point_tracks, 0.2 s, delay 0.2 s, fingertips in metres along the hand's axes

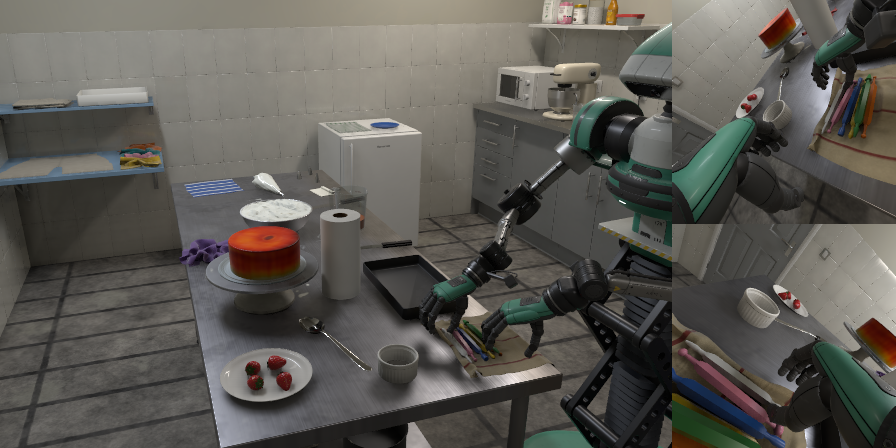R 256 253 1435, -23 94 25, -91 -12 -39, 40, tips 15 19 125, 21 74 126, 4 75 125, -12 75 121, -27 77 109. L 358 250 1207, -12 91 39, 91 25 -32, 60, tips 15 -10 124, 21 -84 125, 4 -85 125, -13 -85 121, -28 -87 109. Base. Camera 1594, -1 -94 -34
0: (453.8, 281.8, 1.405)
1: (450.3, 327.5, 1.446)
2: (429.5, 326.1, 1.423)
3 thumb: (0.015, 0.019, 0.125)
4 index: (0.021, 0.074, 0.126)
5 middle: (0.004, 0.075, 0.125)
6 ring: (-0.012, 0.075, 0.121)
7 little: (-0.027, 0.077, 0.109)
10: (523.4, 293.9, 1.160)
11: (529.0, 350.9, 1.194)
12: (489.8, 338.4, 1.220)
13 thumb: (0.015, -0.010, 0.124)
14 index: (0.021, -0.084, 0.125)
15 middle: (0.004, -0.085, 0.125)
16 ring: (-0.013, -0.085, 0.121)
17 little: (-0.028, -0.087, 0.109)
base: (0.000, 0.000, 0.000)

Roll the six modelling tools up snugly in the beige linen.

0: (450.8, 281.7, 1.402)
1: (447.4, 327.5, 1.443)
2: (426.5, 326.2, 1.420)
4 index: (0.021, 0.073, 0.126)
10: (523.4, 293.9, 1.161)
11: (529.0, 350.8, 1.194)
12: (489.8, 338.4, 1.220)
14 index: (0.021, -0.084, 0.126)
16 ring: (-0.013, -0.085, 0.122)
17 little: (-0.028, -0.086, 0.109)
